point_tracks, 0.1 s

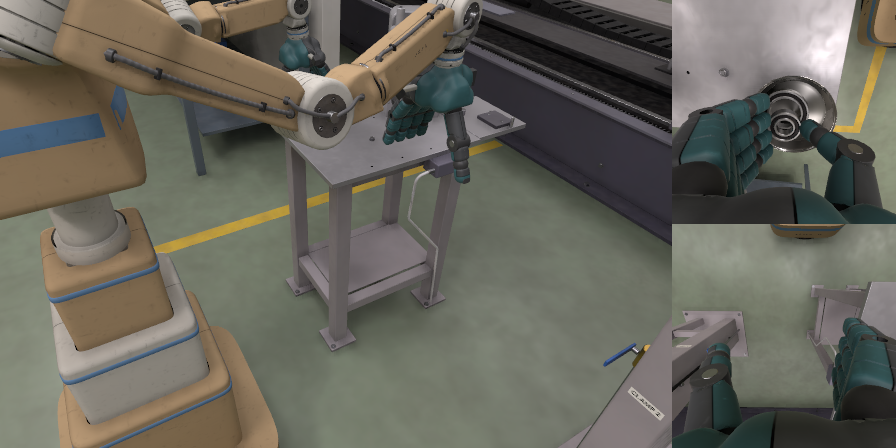R 196 -154 968, -1 78 63, -48 -56 67, 156, tips 0 -96 181, 43 93 184, 14 93 184, -14 93 184, -43 93 184. L -90 -383 1416, 8 74 67, -87 38 -32, 41, tips 0 37 179, 43 -30 184, 14 -30 184, -14 -30 184, -43 -30 184. Camera 1406, 1 -77 -63
0: (439.5, 92.0, 0.892)
1: (459.1, 168.4, 0.908)
2: (405.4, 129.5, 1.027)
3: (0.000, -0.096, 0.181)
4: (0.043, 0.093, 0.184)
5: (0.014, 0.093, 0.184)
6: (-0.014, 0.093, 0.184)
7: (-0.043, 0.093, 0.184)
10: (300.0, 55.9, 1.336)
11: (295.9, 98.0, 1.407)
12: (314.1, 92.0, 1.426)
13: (0.000, 0.037, 0.179)
14: (0.043, -0.030, 0.184)
15: (0.014, -0.030, 0.184)
16: (-0.014, -0.030, 0.184)
17: (-0.043, -0.030, 0.184)

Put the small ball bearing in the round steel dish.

0: (439.5, 92.0, 0.892)
1: (459.1, 168.4, 0.909)
2: (405.4, 129.5, 1.028)
10: (300.5, 57.5, 1.339)
11: (298.6, 98.7, 1.412)
12: (312.4, 94.2, 1.427)
13: (0.000, 0.015, 0.174)
14: (0.043, -0.020, 0.181)
15: (0.014, -0.020, 0.181)
16: (-0.014, -0.020, 0.181)
17: (-0.043, -0.020, 0.181)
